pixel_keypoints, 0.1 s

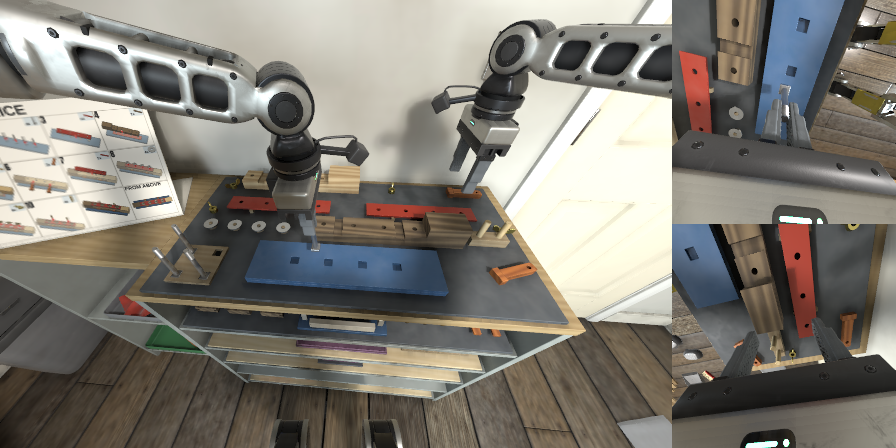R 261 -100 463, 0 71 71, 7 -71 71, 70. L -47 2 401, 5 67 74, -8 75 -66, 9. Base. Head 0 45. Camera 421, 0 -71 -71

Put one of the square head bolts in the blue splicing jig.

R652336499632446499617410499 L507423487511512498511500484 B500500500
